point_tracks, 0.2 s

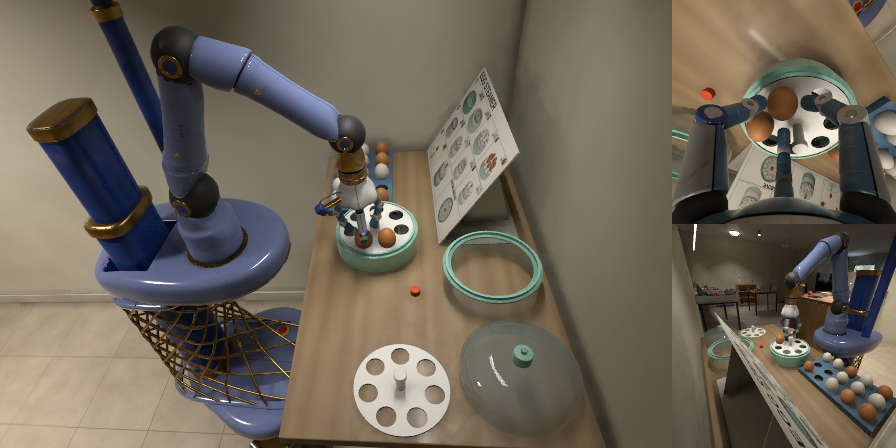R 60 11 979, 16 73 67, -9 -66 74, 45, tips 0 -30 147, 26 15 147, -27 15 147. Base. Camera 780, -13 -73 -67
0: (354.2, 187.2, 0.899)
1: (362.9, 237.5, 0.955)
2: (359.0, 218.6, 1.003)
3: (0.000, -0.030, 0.147)
4: (0.026, 0.015, 0.147)
5: (-0.027, 0.015, 0.147)
base: (0.000, 0.000, 0.000)

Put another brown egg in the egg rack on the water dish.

0: (353.3, 177.5, 0.886)
1: (362.0, 229.1, 0.942)
2: (358.1, 210.3, 0.991)
